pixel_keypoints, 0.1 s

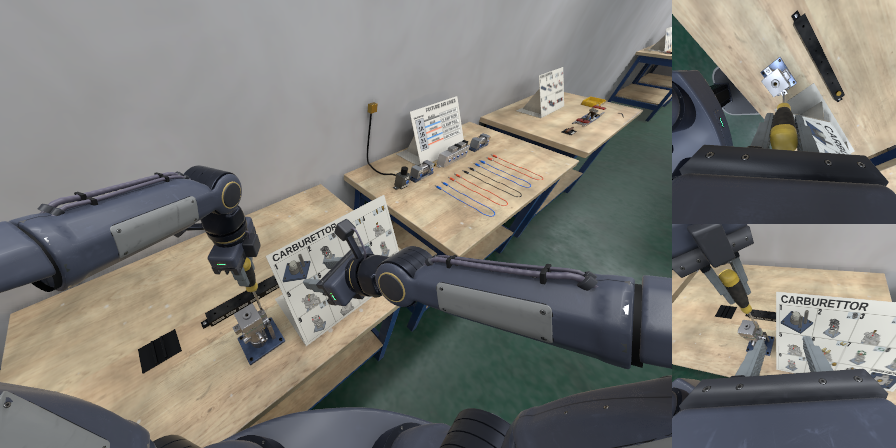R -34 104 540, -60 14 79, 62 -54 57, 54. L -195 108 561, 0 72 69, 5 -69 72, 29. Base. Camera 772, 0 -73 -69

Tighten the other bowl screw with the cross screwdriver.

R521574500 L394517505413562500407586508 B500500500
